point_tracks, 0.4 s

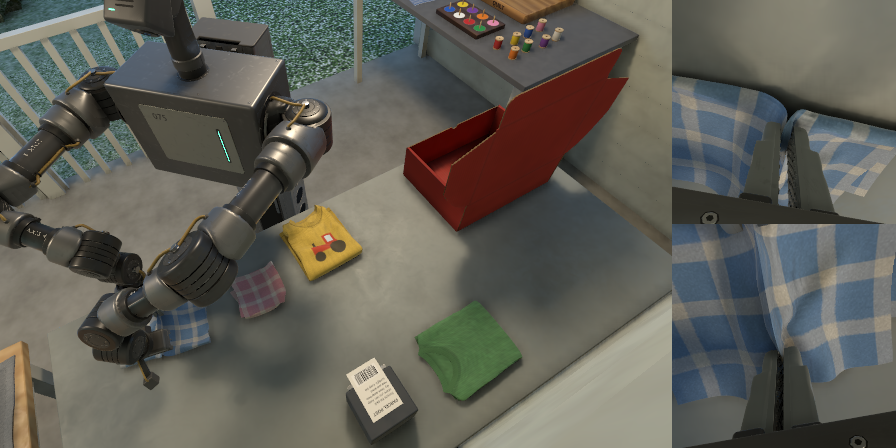R -471 231 1037, 7 64 77, -95 27 -14, 3. L -441 311 980, -4 33 94, -95 28 -14, 8. Base. Camera 1777, -5 -57 -82
0: (136.1, 287.0, 0.945)
1: (161.3, 309.0, 1.038)
2: (152.7, 311.5, 1.035)
10: (138.1, 345.3, 0.867)
11: (153.3, 348.9, 0.978)
12: (164.6, 345.3, 0.982)
base: (0.000, 0.000, 0.000)

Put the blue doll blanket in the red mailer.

0: (125.2, 276.8, 0.901)
1: (152.0, 300.8, 0.995)
2: (144.0, 303.2, 0.992)
10: (127.2, 337.7, 0.825)
11: (144.7, 342.2, 0.936)
12: (156.1, 338.7, 0.940)
